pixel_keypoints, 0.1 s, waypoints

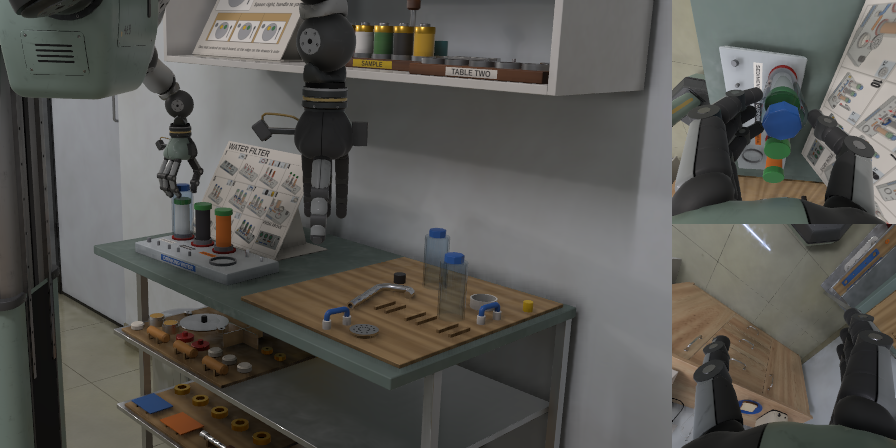R -19 -8 1102, -3 97 23, 5 -23 97, 126, tips 0 -75 145, 23 74 147, 0 74 147, -23 74 147. L -423 -96 2253, -1 97 24, 66 -17 73, 60, tips 0 37 145, 23 -32 146, 0 -40 147, -23 -32 147. Base. Camera 614, 2 -97 -23

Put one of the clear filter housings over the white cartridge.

R487358500481509500489473500i500500500m500500500r500500500 L345383500352442508341452492t500508500i500489500m500492500r500487500 B500500500
